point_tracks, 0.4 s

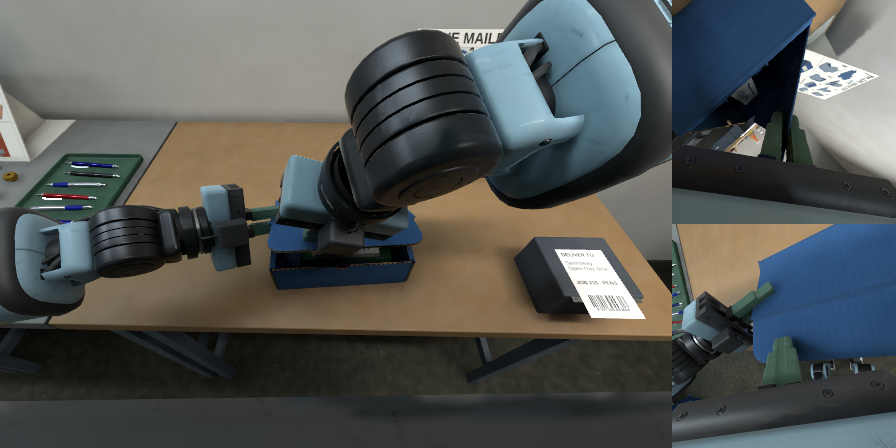R -28 10 341, -35 31 88, 93 16 32, 0. L -71 -12 438, 86 -16 49, -1 -95 -30, 7. Base. Head -1 52. Camera 1317, 0 -61 -79
0: (351.9, 191.2, 0.235)
1: (304.2, 229.7, 0.338)
2: (319.8, 232.1, 0.345)
10: (207.4, 228.4, 0.379)
11: (289.3, 206.8, 0.433)
12: (290.3, 223.5, 0.442)
base: (0.000, 0.000, 0.000)
head: (-0.013, 0.911)

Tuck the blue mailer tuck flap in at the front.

0: (349.3, 218.2, 0.278)
1: (307.8, 245.5, 0.381)
2: (321.7, 247.4, 0.387)
10: (207.8, 228.3, 0.379)
11: (289.7, 207.0, 0.433)
12: (290.8, 222.2, 0.441)
